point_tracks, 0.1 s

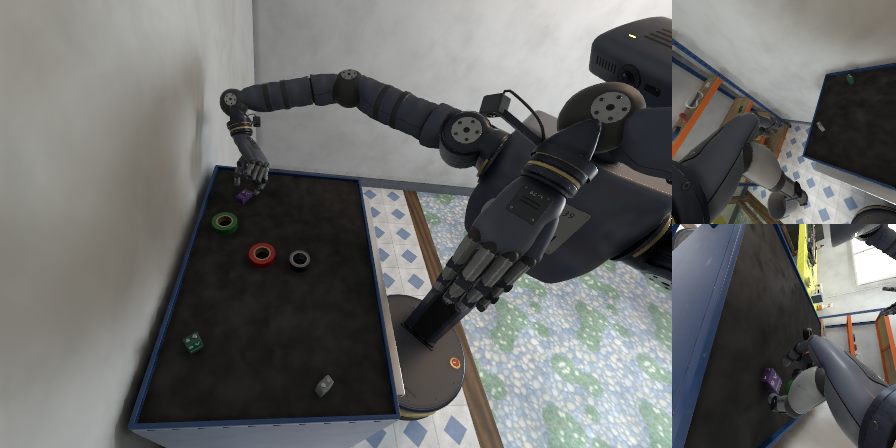R -250 -107 852, -38 89 26, 88 43 -19, 32, tips 15 15 124, 15 79 125, 6 44 74, -9 40 66, -21 39 60. L 175 55 417, -17 66 73, 65 -48 58, 96, tips 15 12 123, 21 -106 124, 4 -106 125, -13 -107 122, -28 -104 102. Camera 632, 17 -66 -73
0: (259.8, 144.6, 0.821)
1: (238.9, 181.4, 0.857)
2: (254.0, 189.0, 0.847)
3: (0.015, 0.015, 0.124)
4: (0.015, 0.079, 0.125)
5: (0.006, 0.044, 0.074)
6: (-0.009, 0.040, 0.066)
7: (-0.021, 0.039, 0.060)
10: (513.6, 201.1, 0.329)
11: (477.4, 241.3, 0.451)
12: (442.6, 288.5, 0.383)
13: (0.015, 0.012, 0.123)
14: (0.021, -0.106, 0.124)
15: (0.004, -0.106, 0.125)
16: (-0.013, -0.107, 0.122)
17: (-0.028, -0.104, 0.102)

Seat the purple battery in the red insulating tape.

0: (260.0, 149.4, 0.832)
1: (240.3, 186.1, 0.868)
2: (253.2, 192.5, 0.859)
3: (0.016, 0.020, 0.124)
4: (0.015, 0.072, 0.125)
6: (-0.010, 0.040, 0.066)
7: (-0.021, 0.038, 0.060)
10: (513.5, 201.2, 0.329)
11: (477.3, 241.3, 0.451)
12: (442.5, 288.6, 0.383)
